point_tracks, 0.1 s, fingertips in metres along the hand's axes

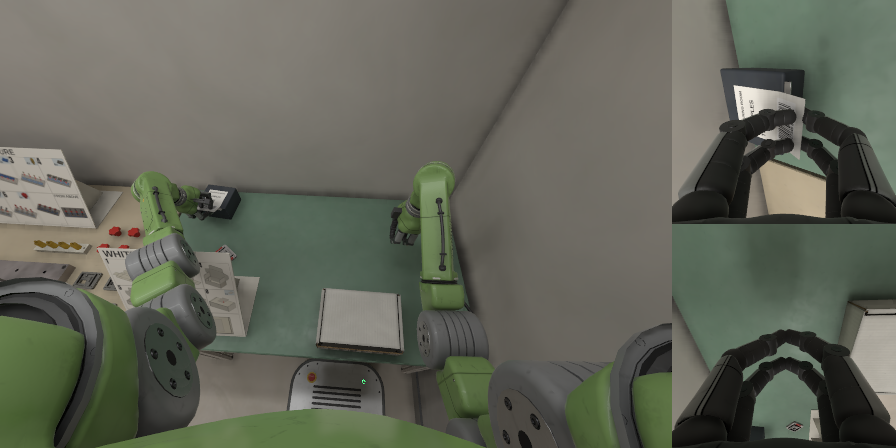R 188 36 741, -8 50 86, -9 86 -51, 0, tips 18 -3 146, 18 7 146, -18 6 146, -18 -3 146. L -483 -67 924, 8 12 99, -16 98 -10, 0, tips 19 18 145, 18 4 135, -18 4 136, -18 18 144. Base. Head 4 56. Camera 1680, 0 -56 -83
0: (411.6, 213.7, 0.638)
1: (397.5, 232.2, 0.746)
2: (397.8, 238.0, 0.736)
3 thumb: (0.018, -0.003, 0.146)
4 index: (0.018, 0.007, 0.146)
5 middle: (-0.018, 0.006, 0.146)
6 ring: (-0.018, -0.003, 0.146)
10: (184.0, 198.2, 0.805)
11: (205.5, 207.7, 0.923)
12: (206.6, 202.5, 0.925)
13 thumb: (0.019, 0.018, 0.145)
14 index: (0.018, 0.004, 0.135)
15 middle: (-0.018, 0.004, 0.136)
16 ring: (-0.018, 0.018, 0.144)
base: (0.000, 0.000, 0.000)
head: (0.069, 0.979)

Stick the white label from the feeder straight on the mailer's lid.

0: (411.4, 213.4, 0.639)
1: (397.3, 231.9, 0.747)
2: (397.6, 237.8, 0.737)
3 thumb: (0.018, 0.022, 0.130)
4 index: (0.018, -0.029, 0.121)
5 middle: (-0.018, -0.028, 0.121)
6 ring: (-0.018, 0.032, 0.120)
10: (184.4, 197.1, 0.805)
11: (205.8, 206.9, 0.923)
12: (206.9, 201.7, 0.925)
13 thumb: (0.019, 0.005, 0.140)
14 index: (0.018, 0.008, 0.134)
15 middle: (-0.018, 0.009, 0.133)
16 ring: (-0.018, 0.011, 0.142)
head: (0.068, 0.978)
